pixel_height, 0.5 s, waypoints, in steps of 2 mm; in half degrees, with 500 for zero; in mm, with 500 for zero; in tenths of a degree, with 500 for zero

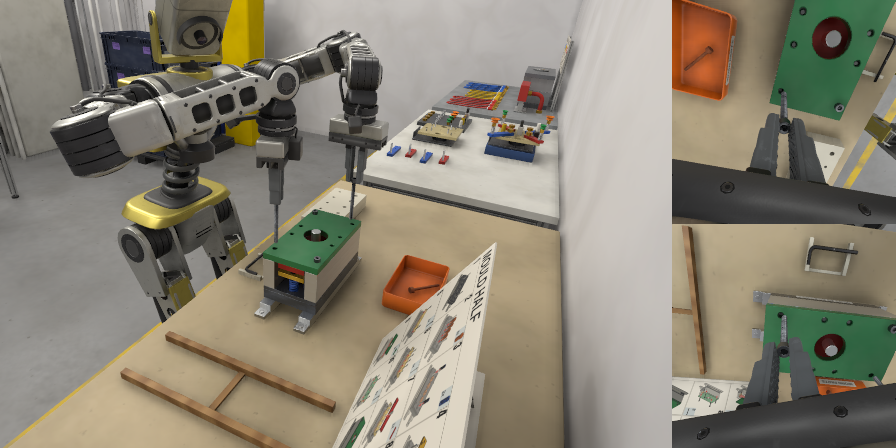R -89 342 735, 0 100 0, 8 0 100, 12. L 62 343 855, 0 100 0, -92 0 38, 11. Base. Camera 1436, 3 47 88, 100 -6 0

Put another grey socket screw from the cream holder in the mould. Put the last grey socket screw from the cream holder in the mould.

R274200542500500500488 L355180542500500500489 B500500500
